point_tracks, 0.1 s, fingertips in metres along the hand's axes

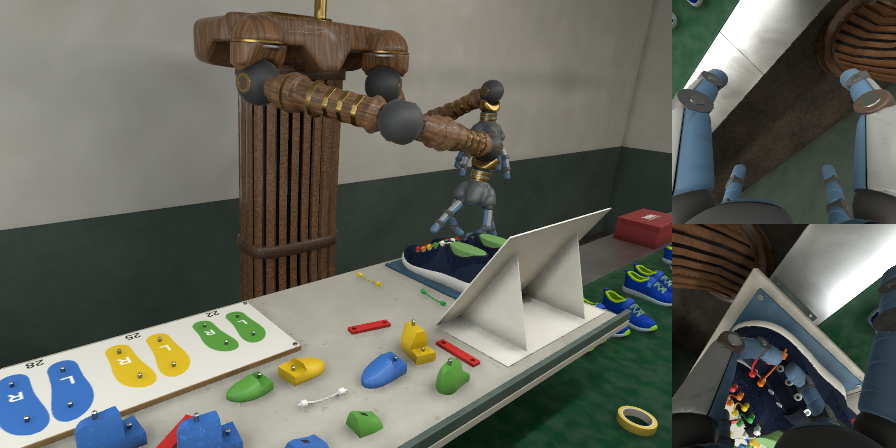R 396 41 1505, -21 96 18, 58 28 -77, 13, tips 0 -16 163, 146 0 158, 0 16 163, -146 0 157. L 544 -205 1824, -5 95 31, -79 15 -60, 195, tips 0 110 179, 110 0 179, 0 -110 179, -110 0 179. Base. Camera 557, 4 -95 -31
0: (473.3, 198.6, 1.483)
1: (458.9, 234.6, 1.518)
2: (467.2, 237.8, 1.492)
3 thumb: (0.000, -0.016, 0.163)
4 index: (0.146, 0.000, 0.158)
5 middle: (0.000, 0.016, 0.163)
6 ring: (-0.146, 0.000, 0.157)
10: (484.6, 136.1, 1.788)
11: (462.0, 170.8, 1.760)
12: (496.9, 165.8, 1.889)
13 thumb: (0.000, 0.110, 0.179)
14 index: (0.110, 0.000, 0.179)
15 middle: (0.000, -0.110, 0.179)
16 ring: (-0.110, 0.000, 0.179)
base: (0.000, 0.000, 0.000)

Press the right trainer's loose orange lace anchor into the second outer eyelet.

0: (472.9, 200.4, 1.483)
1: (458.4, 236.3, 1.518)
2: (466.8, 239.5, 1.493)
4 index: (0.145, 0.000, 0.158)
5 middle: (0.000, 0.016, 0.162)
6 ring: (-0.145, 0.000, 0.158)
10: (484.6, 136.1, 1.788)
11: (462.0, 170.8, 1.760)
12: (496.8, 165.8, 1.889)
